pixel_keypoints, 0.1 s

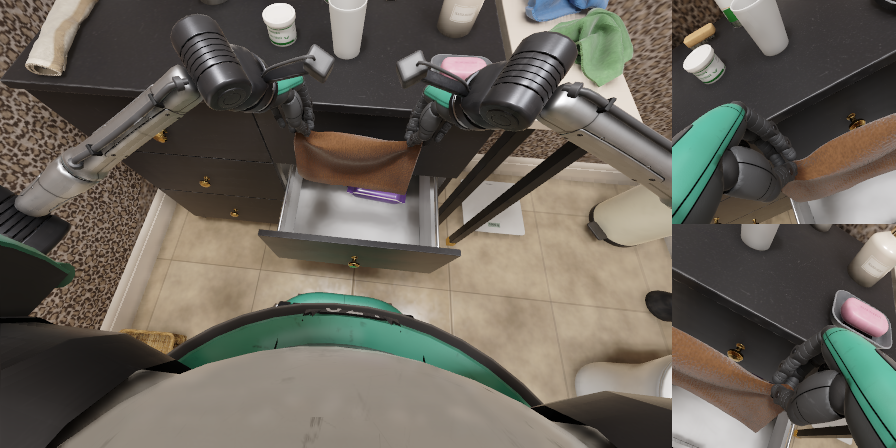R 137 -150 456, -19 40 90, 12 -90 42, 0, tips 17 44 122, 20 60 126, 4 58 126, -12 52 122, -27 54 109. L -56 -174 465, 21 41 89, -10 91 -39, 0, tips 16 -43 122, 21 -58 126, 4 -55 125, -12 -50 122, -28 -52 110. Base. Head 6 60. Camera 1244, -2 -36 -93

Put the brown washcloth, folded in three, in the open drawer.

R608316589572399568572388567t502521489i500480492m501491496r500500500 L449295588472382568474371567t502476488i499519492m500508497 B500500500
